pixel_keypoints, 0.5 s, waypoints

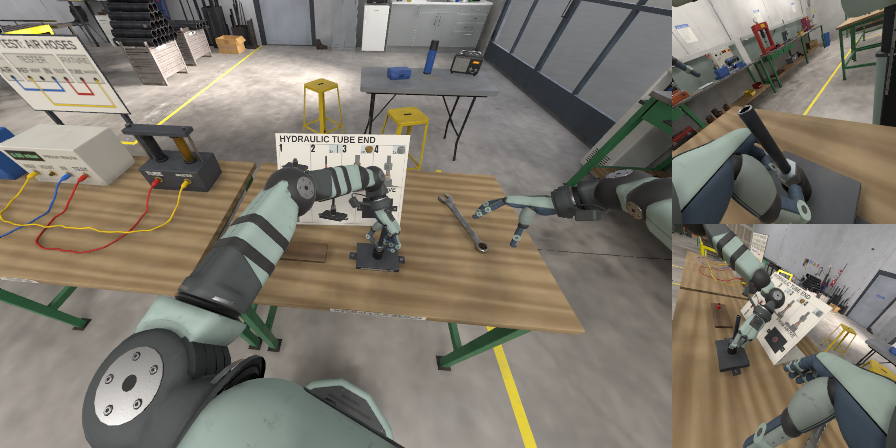R 378 11 532, -36 75 56, -50 -66 56, 81, tips 13 -10 103, 18 89 104, 3 89 105, -11 90 102. L 130 69 663, -25 85 47, -82 -44 37, 24, tips 13 -13 90, 13 -64 91, 6 -36 62, -8 -34 55. Base. Head 25 49. Camera 613, 0 -65 -76

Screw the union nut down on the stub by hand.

R699442499676527499638485500 L538477505537536479547530518t500499500i500500500m500500500r500500500 B500500500
